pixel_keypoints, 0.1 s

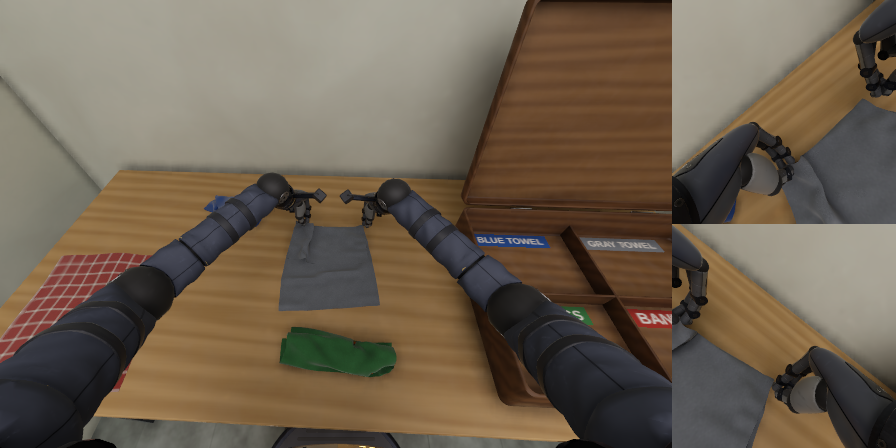R 94 -3 810, -8 70 71, -3 -72 70, 0, tips 15 44 124, 24 51 126, 6 50 125, -10 42 59, -22 41 53. L -96 -9 815, 6 72 69, -17 69 -70, 0, tips 16 -41 123, 24 -54 125, 6 -54 124, -10 -43 56, -22 -41 51. Base. Head 0 50. Camera 671, 0 -64 -77

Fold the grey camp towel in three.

R537450502530501501529494501t501510496i498494498m500495497r500500500l501500500 L460446501466497501468491501t500492497i498504499m500503499r500500500l500500500 B500500500 E500501
